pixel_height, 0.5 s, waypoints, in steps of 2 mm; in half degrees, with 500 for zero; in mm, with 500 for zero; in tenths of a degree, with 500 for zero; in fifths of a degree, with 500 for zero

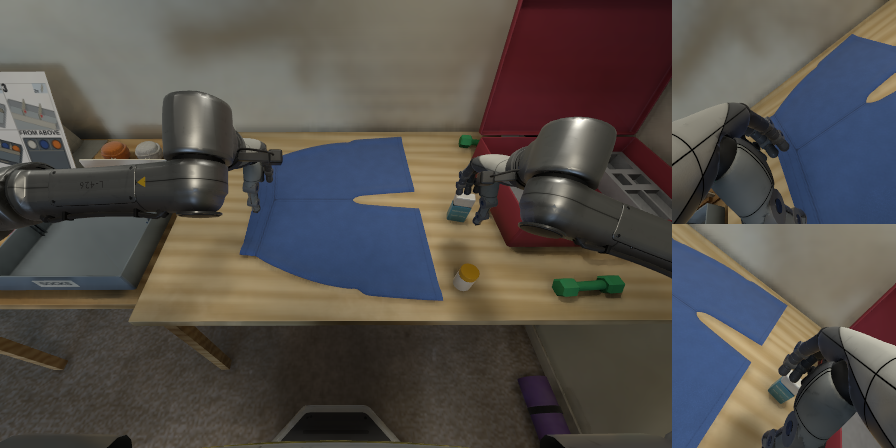R 277 425 401, 0 100 0, 0 0 100, 66, tips 12 11 134, 25 94 136, 6 94 135, -11 94 131. L -151 398 413, 0 100 0, 0 0 -100, 69, tips 12 -9 134, 25 -94 136, 6 -96 135, -11 -95 131. Base. Head 0 50. Camera 1402, 0 77 63, 100 0 0

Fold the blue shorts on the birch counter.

R428243451500500500503t500497500i500500500m500499500r500499500 L260220449500500500499t500501500i500501500m500502500r500501500 B500500500
